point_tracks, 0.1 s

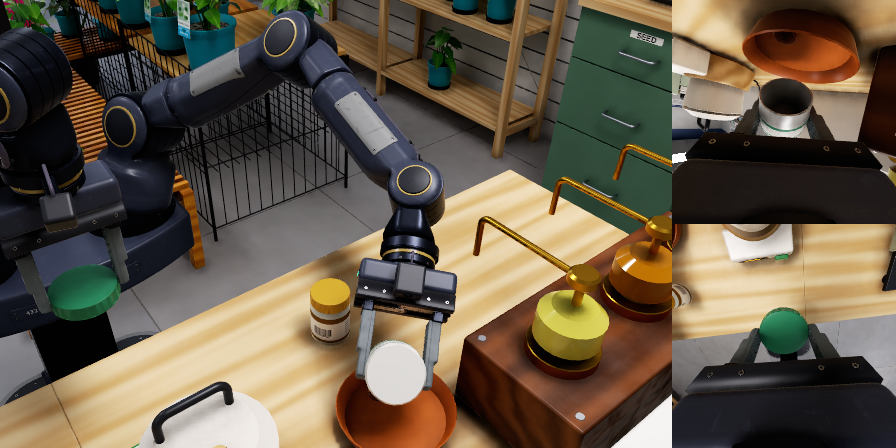R -261 61 647, 0 80 60, -83 33 -45, 68. L 64 163 690, -17 89 -43, 98 17 -2, 60. Camera 624, 0 -80 -59
0: (48.9, 184.8, 0.576)
1: (123.0, 267.1, 0.667)
2: (36.1, 299.4, 0.628)
10: (406.1, 270.8, 0.741)
11: (429.2, 378.1, 0.689)
12: (357.5, 365.1, 0.690)

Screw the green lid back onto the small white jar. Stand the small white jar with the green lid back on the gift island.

0: (49.0, 184.8, 0.576)
1: (118.5, 268.8, 0.665)
2: (41.4, 297.5, 0.630)
10: (406.3, 270.0, 0.736)
11: (426.4, 378.0, 0.690)
12: (364.1, 367.1, 0.686)
